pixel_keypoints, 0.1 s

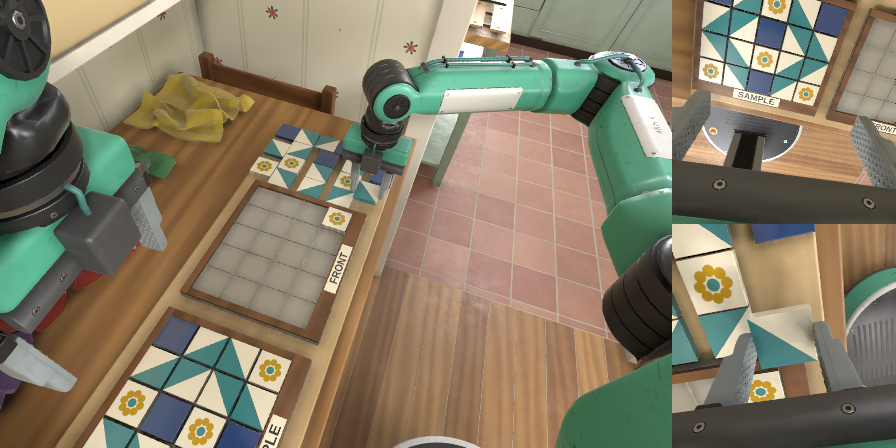R 62 -69 742, -9 63 78, 94 30 -14, 45. L -173 56 294, -9 62 78, 25 -74 62, 110. Base. Camera 1435, 9 -62 -78

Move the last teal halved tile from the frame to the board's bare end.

R551364536525429531553442532 L188446501 B500500500
